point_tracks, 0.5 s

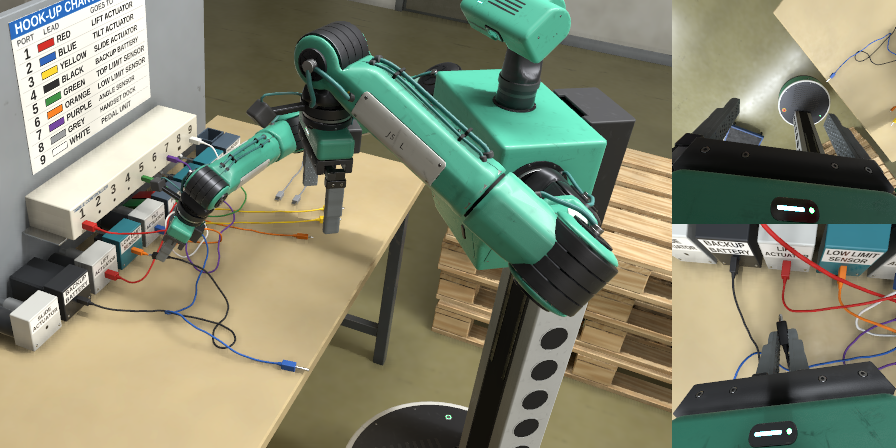R -381 64 1717, -54 67 51, 9 -55 83, 12. L -21 -33 1059, -8 83 56, -25 -56 79, 110. Base. Camera 1968, 8 -83 -56
0: (187.0, 215.4, 1.656)
1: (160.7, 256.2, 1.703)
2: (164.7, 247.8, 1.730)
10: (325.5, 119.7, 0.992)
11: (308.6, 174.5, 1.111)
12: (331.1, 225.5, 1.008)
base: (0.000, 0.000, 0.000)

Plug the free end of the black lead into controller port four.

0: (191.7, 175.7, 1.677)
1: (167.3, 213.3, 1.738)
2: (171.1, 208.7, 1.754)
10: (325.4, 119.4, 0.993)
11: (308.5, 174.2, 1.111)
12: (331.0, 225.1, 1.008)
